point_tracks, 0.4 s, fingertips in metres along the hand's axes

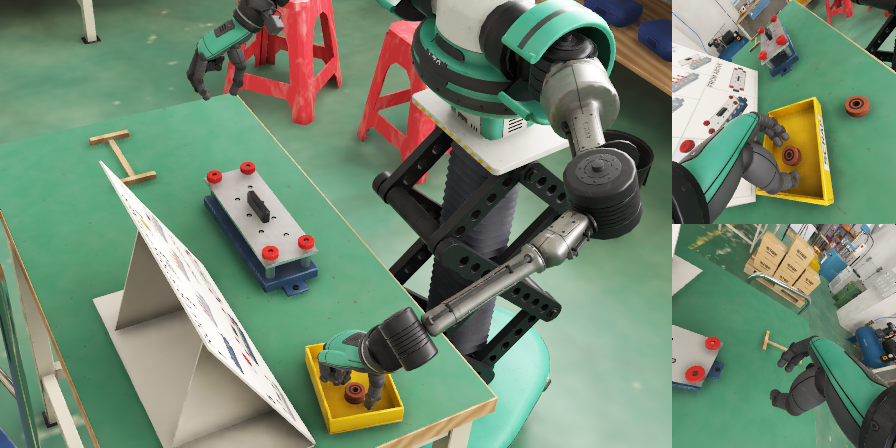R -217 -249 1715, -5 78 62, -97 11 -22, 36, tips 15 22 124, 24 72 125, 6 73 125, -10 40 66, -22 39 60. L 26 239 1352, -5 78 62, 64 50 -58, 48, tips 15 -14 124, 23 -79 125, 6 -76 125, -10 -41 62, -22 -40 55. Base. Camera 1053, 5 -78 -62
0: (216.7, 30.4, 1.641)
1: (233.5, 88.0, 1.721)
2: (203.6, 90.4, 1.709)
3 thumb: (0.015, 0.022, 0.124)
4 index: (0.024, 0.072, 0.125)
5 middle: (0.006, 0.073, 0.125)
6 ring: (-0.010, 0.040, 0.066)
7 little: (-0.022, 0.039, 0.060)
10: (358.4, 327.9, 1.277)
11: (368.4, 400.4, 1.332)
12: (338.1, 372.3, 1.372)
13 thumb: (0.015, -0.014, 0.124)
14 index: (0.023, -0.079, 0.125)
15 middle: (0.006, -0.076, 0.125)
16 ring: (-0.010, -0.041, 0.062)
17 little: (-0.022, -0.040, 0.055)
base: (0.000, 0.000, 0.000)

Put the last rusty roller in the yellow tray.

0: (216.9, 30.2, 1.641)
1: (233.7, 87.8, 1.722)
2: (203.7, 90.2, 1.709)
4 index: (0.023, 0.073, 0.125)
6 ring: (-0.010, 0.041, 0.065)
7 little: (-0.021, 0.039, 0.060)
10: (371.5, 302.2, 1.270)
11: (379.5, 374.7, 1.327)
12: (351.8, 350.0, 1.362)
13 thumb: (0.015, -0.019, 0.124)
14 index: (0.024, -0.076, 0.125)
15 middle: (0.006, -0.075, 0.125)
16 ring: (-0.010, -0.041, 0.064)
17 little: (-0.021, -0.039, 0.059)
